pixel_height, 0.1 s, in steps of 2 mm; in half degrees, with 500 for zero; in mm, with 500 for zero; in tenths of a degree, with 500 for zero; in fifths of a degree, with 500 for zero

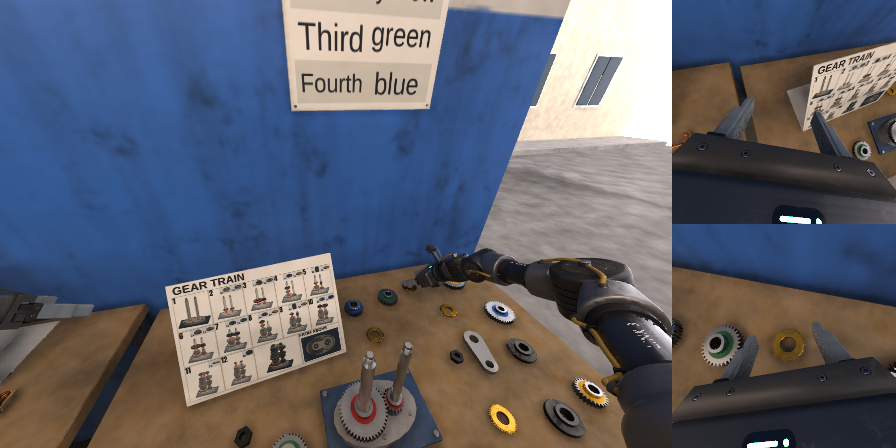R 296 618 653, -47 71 53, 75 0 66, 75. L -495 332 278, 14 77 63, 98 0 -21, 80. Base. Head -11 30. Camera 1448, 0 50 87, 100 0 0

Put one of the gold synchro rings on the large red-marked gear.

R410281404 L063305558 B500500500
